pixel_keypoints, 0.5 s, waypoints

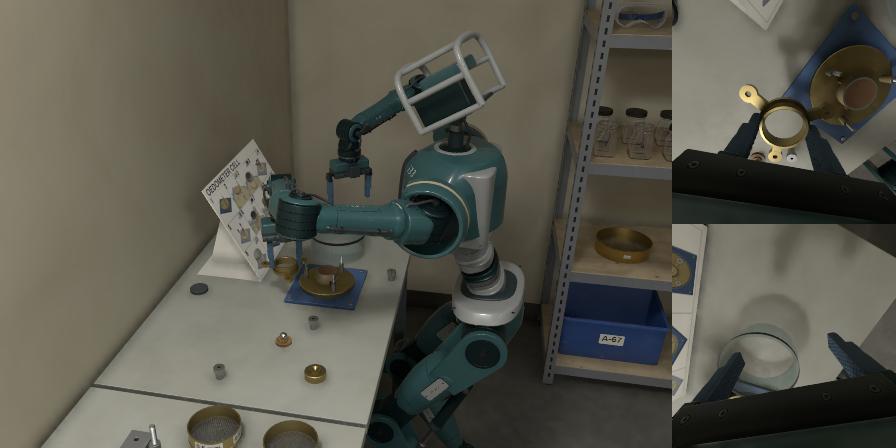R 40 -85 2070, 1 90 44, 92 -18 35, 110. L -130 96 1748, 1 90 44, 98 -9 16, 59. Base. Camera 989, -1 -89 -45

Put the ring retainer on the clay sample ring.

R512402500 L484475535498534535473539532 B499500500
